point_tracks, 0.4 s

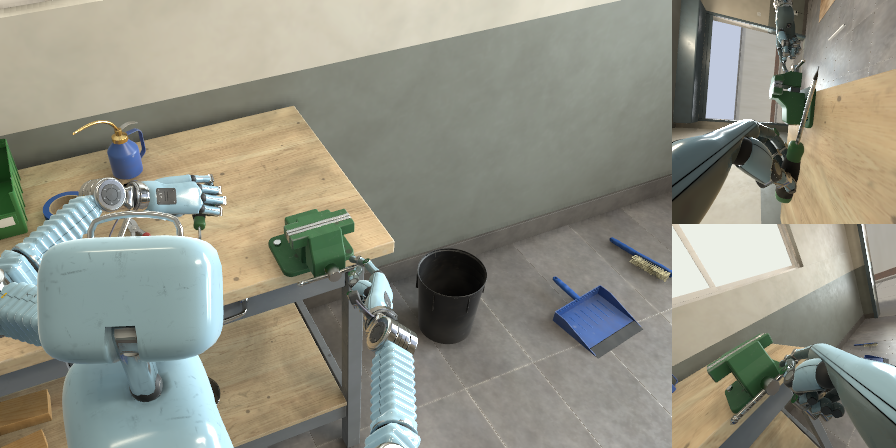R 13 129 1473, -81 12 57, 43 -53 73, 0, tips 34 119 86, 32 167 127, 6 63 69, -10 58 63, -22 57 56. L -303 -32 1570, -8 11 99, -99 9 -9, 25, tips 16 -70 128, 26 -111 128, 7 -111 128, -11 -105 122, -28 -108 106. Camera 1116, -1 -75 -66
0: (391.2, 281.4, 1.404)
1: (339.3, 288.8, 1.466)
2: (343.5, 283.0, 1.481)
3: (0.034, 0.119, 0.086)
4: (0.032, 0.167, 0.127)
5: (0.006, 0.063, 0.069)
6: (-0.010, 0.058, 0.063)
7: (-0.022, 0.057, 0.056)
10: (190.2, 200.5, 1.451)
11: (186.5, 209.1, 1.568)
12: (207.2, 207.3, 1.572)
13: (0.016, -0.070, 0.128)
14: (0.026, -0.111, 0.128)
15: (0.007, -0.111, 0.128)
16: (-0.011, -0.105, 0.122)
17: (-0.028, -0.108, 0.106)

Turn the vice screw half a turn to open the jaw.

0: (382.6, 304.6, 1.438)
1: (332.2, 310.7, 1.500)
2: (336.4, 304.9, 1.514)
3: (0.034, 0.119, 0.085)
5: (0.006, 0.063, 0.068)
7: (-0.021, 0.057, 0.056)
10: (190.3, 200.4, 1.451)
11: (190.2, 208.8, 1.569)
12: (203.8, 207.6, 1.571)
13: (0.018, -0.088, 0.122)
14: (0.024, -0.097, 0.125)
15: (0.007, -0.103, 0.126)
16: (-0.011, -0.106, 0.122)
